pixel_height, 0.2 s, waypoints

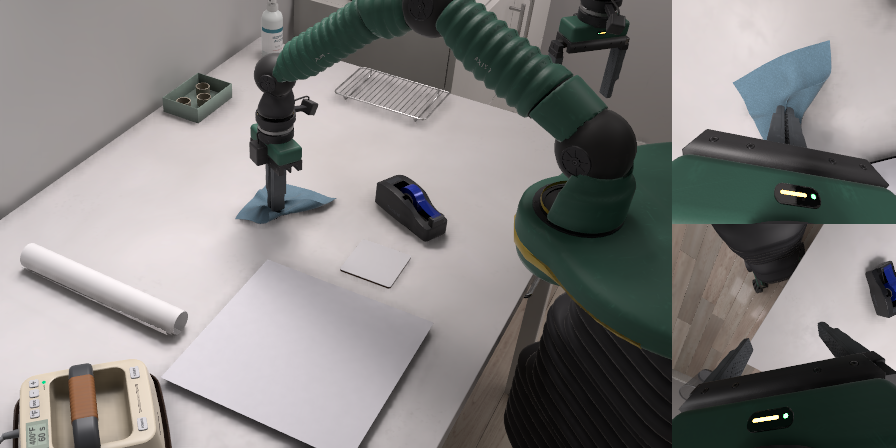R 472 769 1386, 0 100 0, -95 0 -32, 110. L -62 978 1303, 1 100 -2, 52 -3 -86, 3. Base. Camera 991, 3 62 79, 100 -5 0

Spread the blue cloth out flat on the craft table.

R576093221 L274201012501500500499 B500500500
